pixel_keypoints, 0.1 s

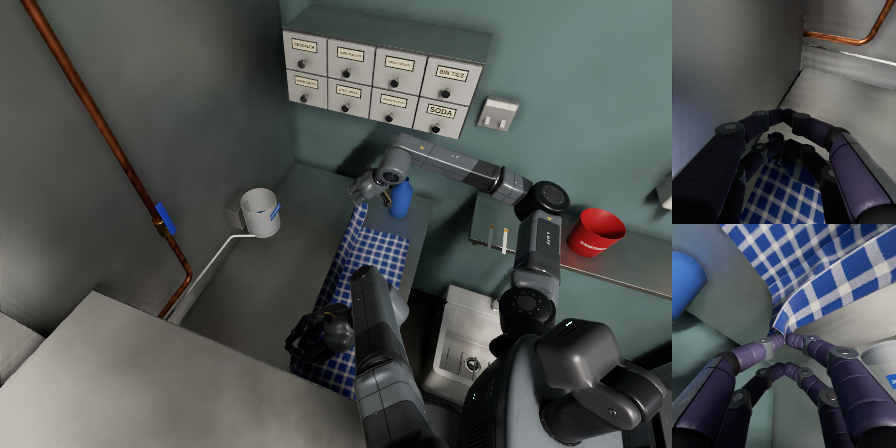R 76 -102 1210, -34 22 91, -78 48 -41, 0, tips 22 -8 177, 22 11 177, -22 7 178, -22 -7 178. L -96 304 862, -78 46 42, -8 -74 67, 0, tips 23 5 177, 22 -8 178, -22 -10 177, -22 9 177. Camera 1078, 1 -64 -77

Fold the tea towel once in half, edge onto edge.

R544449508531463507527466507t500514493i500478490m500478489r500522489 L511668508474685510474696510t500474485i500539476m500535480r500464479
